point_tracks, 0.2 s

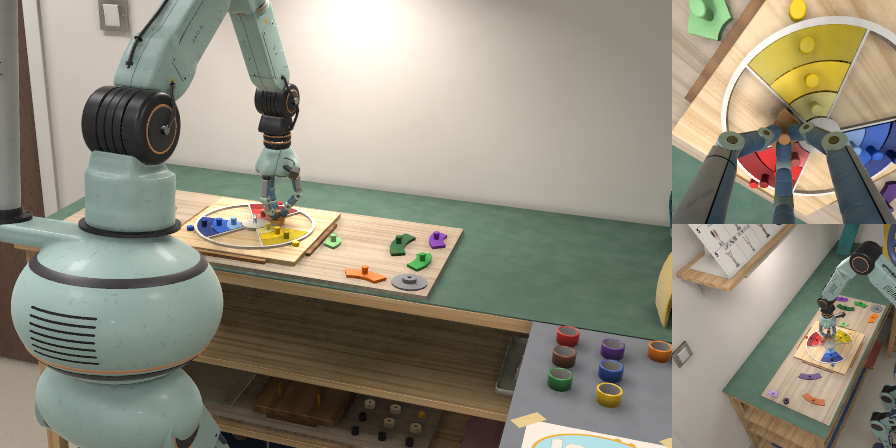R -128 -28 1941, -2 93 36, -100 -4 5, 7, tips 0 -12 146, 11 6 146, -9 4 145. Base. Camera 734, 2 -93 -36
0: (276.4, 157.9, 1.898)
1: (282.7, 210.4, 1.940)
2: (270.6, 210.0, 1.942)
3: (0.000, -0.012, 0.146)
4: (0.011, 0.006, 0.146)
5: (-0.009, 0.004, 0.145)
base: (0.000, 0.000, 0.000)

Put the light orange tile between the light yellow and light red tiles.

0: (276.3, 158.8, 1.899)
1: (281.0, 211.2, 1.942)
2: (272.0, 210.8, 1.943)
3: (0.000, -0.001, 0.140)
4: (-0.001, -0.004, 0.138)
5: (0.003, -0.002, 0.138)
